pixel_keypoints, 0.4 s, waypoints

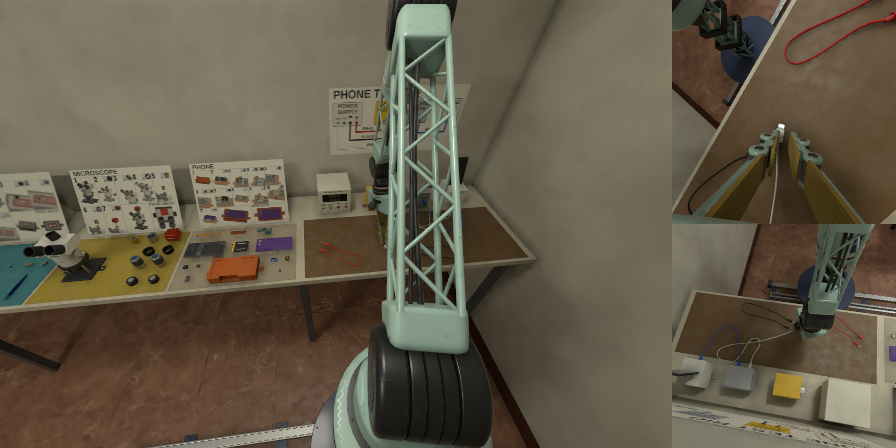R 223 71 1080, 14 85 50, -53 -37 77, 19. Base. Camera 830, 0 -72 -69

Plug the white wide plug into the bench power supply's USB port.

R551492486554530492548524490 B500500500
